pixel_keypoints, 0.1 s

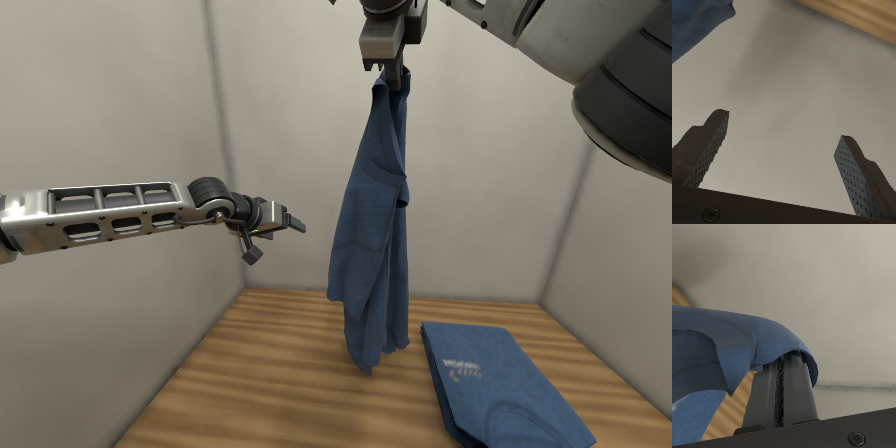R 104 -252 399, 31 23 92, 33 -94 12, 3. L -124 18 553, 37 26 89, -93 20 32, 82. Base. Head 3 18. Camera 620, 0 -95 -31

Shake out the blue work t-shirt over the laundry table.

R551169498557289500560277498 L414488500 B500500500
